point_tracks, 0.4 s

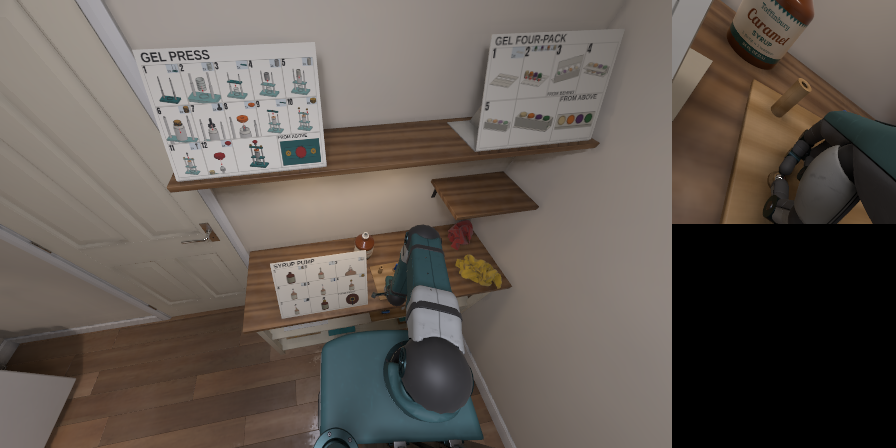R 258 335 1144, 0 63 78, 25 -75 61, 1, tips 18 35 106, 19 57 108, 6 43 69. Base. Camera 1912, 0 -63 -78
0: (390.0, 278.5, 1.050)
1: (385.3, 290.6, 1.137)
2: (385.7, 286.8, 1.150)
3: (0.018, 0.035, 0.106)
4: (0.019, 0.057, 0.108)
5: (0.006, 0.043, 0.069)
base: (0.000, 0.000, 0.000)

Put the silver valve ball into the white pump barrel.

0: (390.3, 277.8, 1.045)
1: (385.5, 290.0, 1.132)
2: (385.9, 286.3, 1.144)
3: (0.018, 0.038, 0.105)
4: (0.019, 0.053, 0.106)
5: (0.006, 0.043, 0.066)
